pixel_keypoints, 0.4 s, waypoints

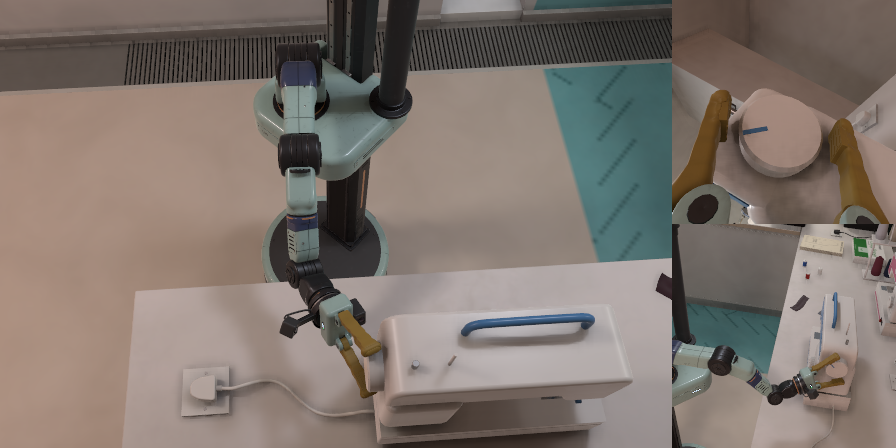R 50 220 930, 47 61 -64, 2 72 69, 100. Camera 1164, 0 -45 -89

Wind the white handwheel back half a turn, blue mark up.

R495639510531686521532738483
